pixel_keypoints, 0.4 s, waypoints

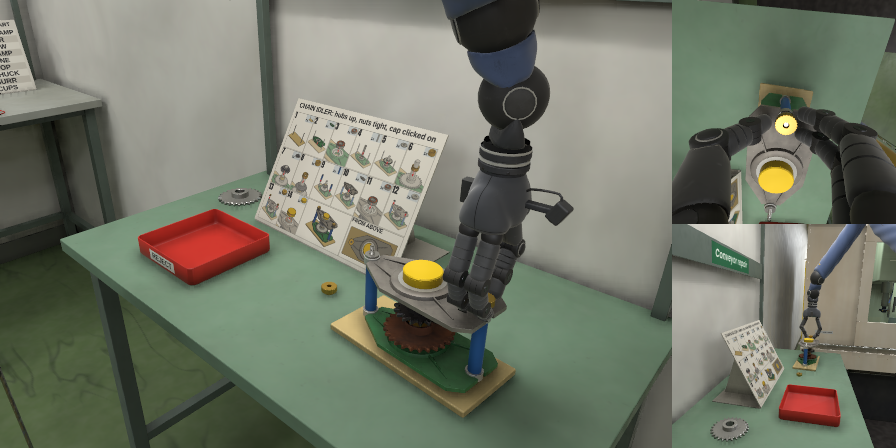R 199 93 734, 0 90 44, -68 32 -66, 32, tips 0 -28 177, 15 26 178, -15 26 178. Base. Camera 562, 0 -90 -44

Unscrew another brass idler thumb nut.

R660482496670603474628603520t500500500i500500500m500500500 B500500500
